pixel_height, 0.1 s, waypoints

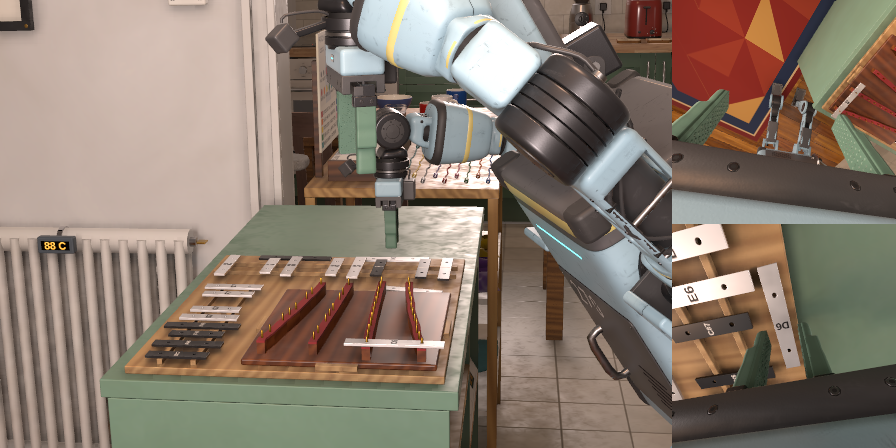R 88 547 2013, 1 100 0, 13 0 99, 30. L 16 235 1239, 0 100 0, -15 0 99, 110. Base. Camera 600, -1 25 97, 100 3 0

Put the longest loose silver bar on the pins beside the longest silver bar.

R392244042 L356151366500500500500 B500500500
